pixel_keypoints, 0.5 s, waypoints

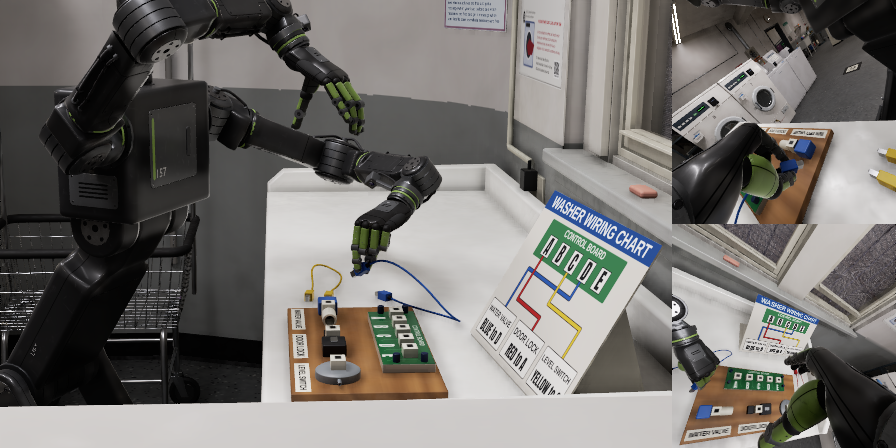R -15 -173 1864, -1 98 22, 92 9 -38, 96, tips 15 -12 123, 21 106 124, 4 106 125, -13 107 122, -28 104 102. L 52 80 2045, -22 98 1, 60 13 79, 3, tips 16 -35 125, 15 -60 126, 6 -45 63, -10 -43 56, -22 -42 51. Base. Camera 1478, 0 -98 -22

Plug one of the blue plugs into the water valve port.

R491247500 L521469499519564487512562491t501481494i503518493m500500500r500500500l501501500 B500500500
